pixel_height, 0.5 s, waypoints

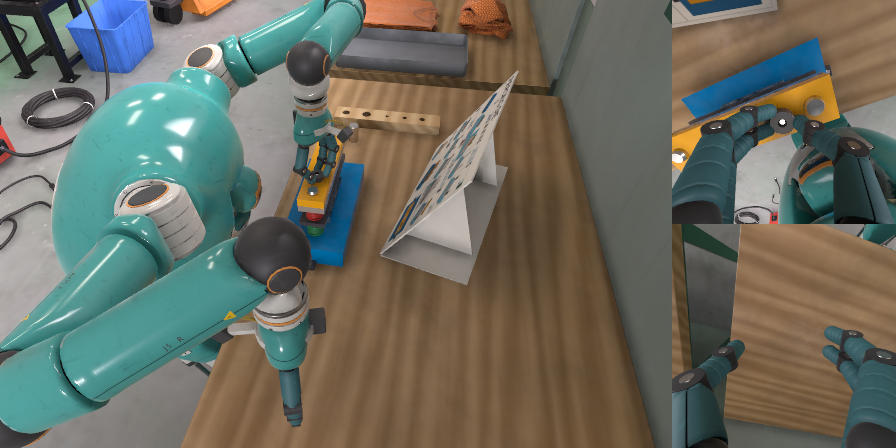R -62 571 290, 0 100 -1, -13 1 99, 86, tips 0 -52 145, 12 51 147, -12 51 147. L -46 609 749, 2 100 -1, -59 1 -81, 17, tips 0 18 145, 12 -16 146, -12 -17 146. Base. Camera 784, -1 71 70, 100 1 0

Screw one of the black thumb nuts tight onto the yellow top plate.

R291375213500500500501t500500500i500500500m500500500 L315171176501629500485t500469483i500523489m500525489 B500500500
